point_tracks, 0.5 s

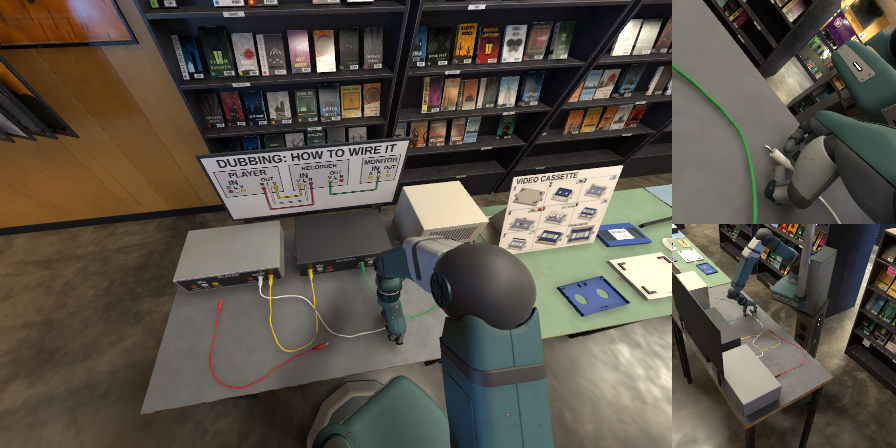R 164 326 703, -10 65 76, 25 75 -61, 14, tips 17 27 106, 17 67 108, 6 43 74. Base. Head 57 51. Camera 750, 0 -62 -78
0: (399.5, 314.2, 0.612)
1: (385.3, 321.6, 0.713)
2: (389.5, 332.7, 0.692)
3: (0.017, 0.027, 0.106)
4: (0.017, 0.067, 0.108)
5: (0.006, 0.043, 0.074)
base: (0.000, 0.000, 0.000)
head: (0.998, 0.899)

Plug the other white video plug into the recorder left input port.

0: (399.4, 314.1, 0.612)
1: (385.8, 323.0, 0.710)
2: (388.9, 331.1, 0.695)
3: (0.017, 0.032, 0.106)
4: (0.018, 0.059, 0.108)
5: (0.006, 0.043, 0.075)
